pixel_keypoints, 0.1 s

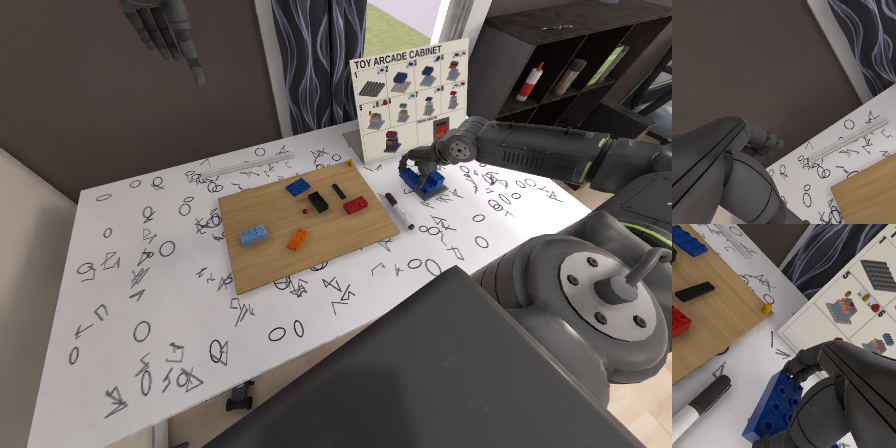R 211 -131 690, 0 59 81, -49 -71 51, 57, tips 12 5 105, 20 75 105, 5 75 105, -9 35 47, -18 35 43. L -213 -233 359, 0 58 81, 55 68 -48, 81, tips 13 10 103, 18 -89 104, 3 -90 105, -11 -90 102, -24 -88 86. Base. Head -33 55. Camera 1279, 0 -58 -82

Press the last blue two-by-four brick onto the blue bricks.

R598366525592432528578413516t504546486i498475496m500478496r500500500l500500500 L299106500
